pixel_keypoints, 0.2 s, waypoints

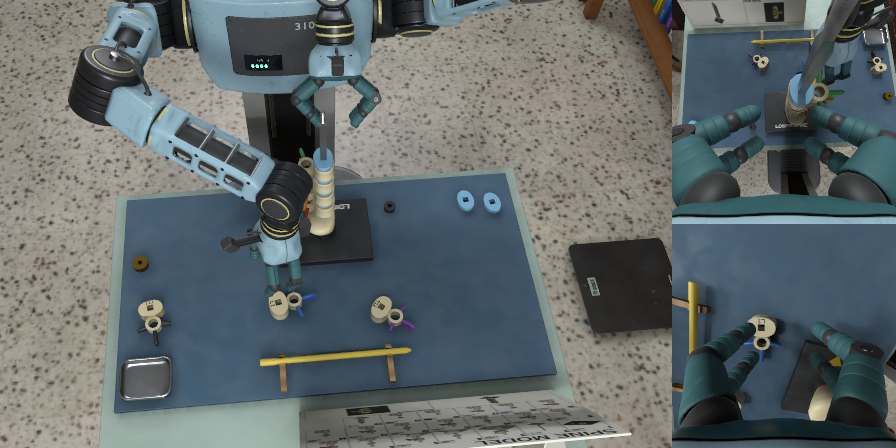R -107 76 1280, -15 55 82, -37 -80 47, 57, tips 19 -37 131, 19 37 131, -19 37 131, -19 -37 131. L 1 -156 1220, 2 92 38, -100 3 -3, 42, tips 19 29 113, 19 -29 114, -19 -29 113, -19 29 113. Base. Camera 1219, 1 -53 -85

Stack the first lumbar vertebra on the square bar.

R472532505469619502457558506t500500500i500501500m500500500r500500500 L543281517518376540557382535t500500500i500500500m500500500r500500500 B500500500
